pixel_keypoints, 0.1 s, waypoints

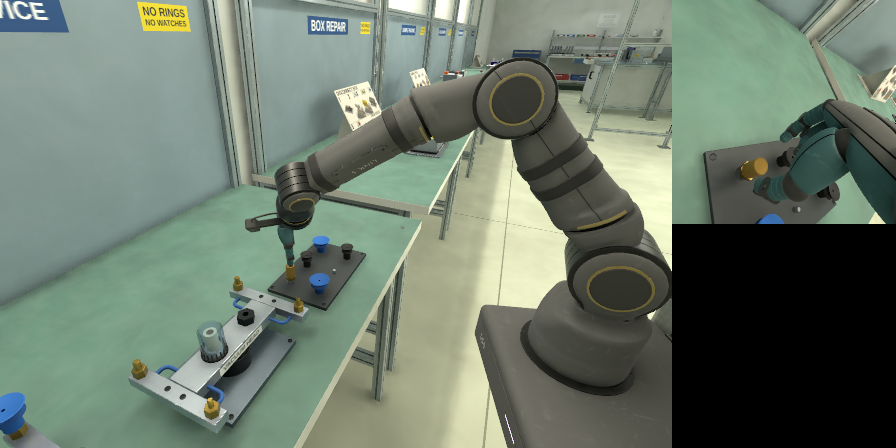R -99 60 723, -1 88 47, -24 -46 85, 31, tips 12 9 104, 13 70 105, 5 37 62. Base. Camera 1301, 0 -88 -48

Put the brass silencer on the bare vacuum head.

R449467504453554508451536500t500503500i500498500m500500499 B500501500
